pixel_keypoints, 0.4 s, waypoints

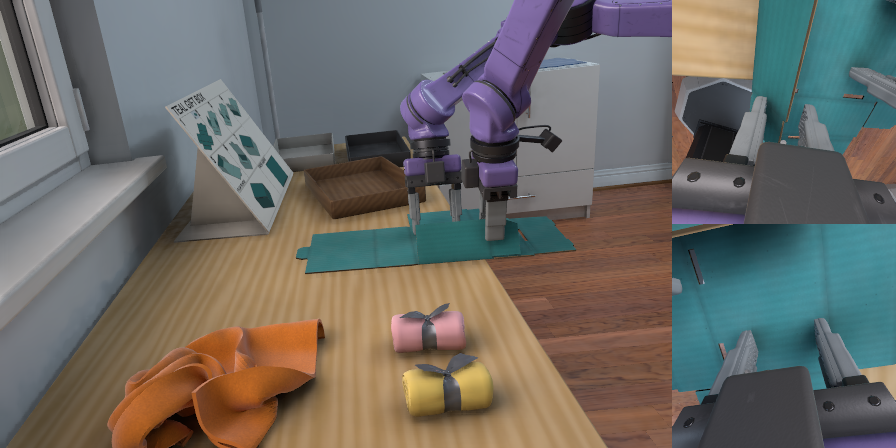R 179 3 997, 9 99 10, -99 9 6, 60. L 250 2 899, 11 85 51, 2 -51 86, 35. Base. Camera 1172, -11 -93 -35

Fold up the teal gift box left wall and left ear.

R594404501623501501575508501 L658401478652493478659518482 B500500500
